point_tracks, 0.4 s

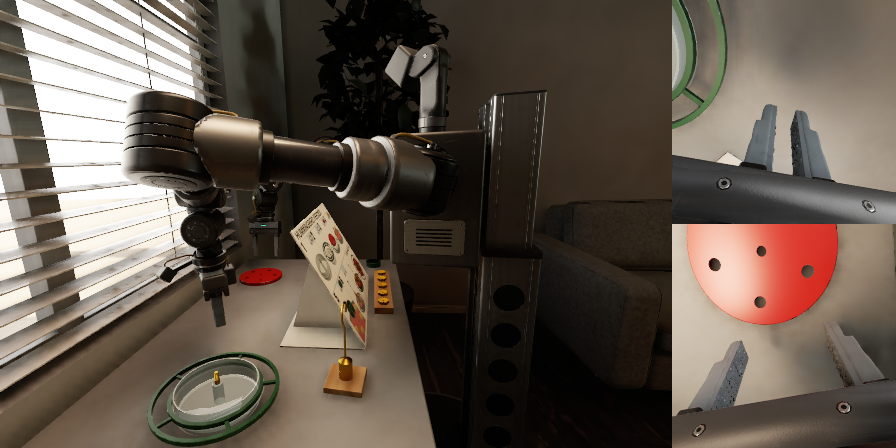R -265 110 1196, 1 100 4, -99 1 14, 70. L -255 205 688, 5 96 27, -45 -22 86, 15. Base. Camera 410, -3 -98 -20
0: (264.6, 220.4, 1.191)
1: (276.7, 252.0, 1.190)
2: (254.0, 251.9, 1.202)
10: (209.9, 266.1, 0.655)
11: (217.5, 313.1, 0.703)
12: (219.6, 320.7, 0.673)
base: (0.000, 0.000, 0.000)

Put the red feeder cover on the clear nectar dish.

0: (264.6, 220.6, 1.191)
1: (276.7, 252.3, 1.189)
2: (254.0, 252.1, 1.202)
10: (222.2, 253.5, 0.757)
11: (226.6, 294.9, 0.806)
12: (233.1, 299.7, 0.782)
